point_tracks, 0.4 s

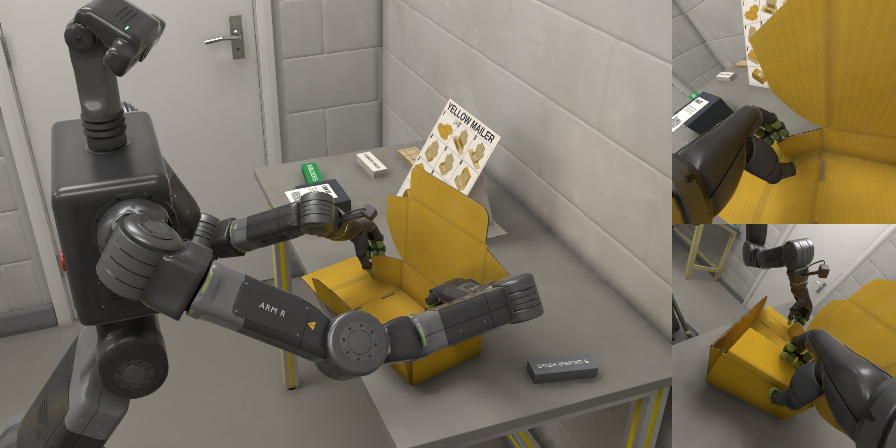R 201 189 1455, -14 68 72, -53 -66 53, 50, tips 15 13 124, 21 77 125, 4 80 125, -12 74 122, -27 76 109. L 85 81 1695, 37 83 42, -35 55 -76, 40, tips 15 -19 124, 21 -74 125, 4 -75 125, -13 -75 122, -27 -77 109. Base. Camera 1802, -3 -86 -51
0: (459.1, 284.1, 1.369)
1: (454.3, 338.5, 1.436)
2: (431.8, 311.0, 1.474)
3: (0.015, 0.013, 0.124)
4: (0.021, 0.077, 0.125)
5: (0.004, 0.080, 0.125)
6: (-0.012, 0.074, 0.122)
7: (-0.027, 0.076, 0.109)
10: (354.0, 214.5, 1.645)
11: (369.6, 268.6, 1.672)
12: (378.4, 252.4, 1.718)
13: (0.015, -0.019, 0.124)
14: (0.021, -0.074, 0.125)
15: (0.004, -0.075, 0.125)
16: (-0.013, -0.075, 0.122)
17: (-0.027, -0.077, 0.109)
base: (0.000, 0.000, 0.000)

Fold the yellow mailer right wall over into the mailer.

0: (457.4, 287.6, 1.376)
1: (453.3, 342.3, 1.441)
2: (431.0, 315.5, 1.479)
3: (0.015, 0.014, 0.124)
4: (0.022, 0.077, 0.125)
5: (0.004, 0.079, 0.125)
7: (-0.027, 0.075, 0.109)
10: (347.9, 200.0, 1.630)
11: (363.6, 254.9, 1.658)
12: (372.7, 238.8, 1.704)
13: (0.015, -0.020, 0.124)
14: (0.020, -0.074, 0.125)
17: (-0.028, -0.076, 0.110)
